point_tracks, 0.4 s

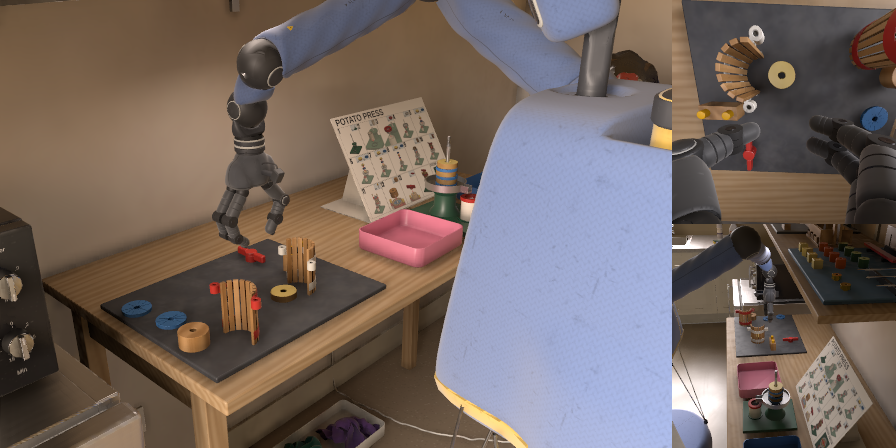R -167 22 1321, 1 93 37, -69 28 -67, 60, tips 0 -42 168, 15 40 169, -15 41 169. Base. Camera 645, 0 -93 -37
0: (250.7, 177.9, 1.277)
1: (268.8, 228.0, 1.348)
2: (238.9, 239.1, 1.294)
3: (0.000, -0.042, 0.168)
4: (0.015, 0.040, 0.169)
5: (-0.015, 0.041, 0.169)
base: (0.000, 0.000, 0.000)

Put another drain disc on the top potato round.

0: (209.5, 197.3, 1.236)
1: (230.1, 248.2, 1.307)
2: (197.1, 260.1, 1.254)
4: (0.015, 0.039, 0.168)
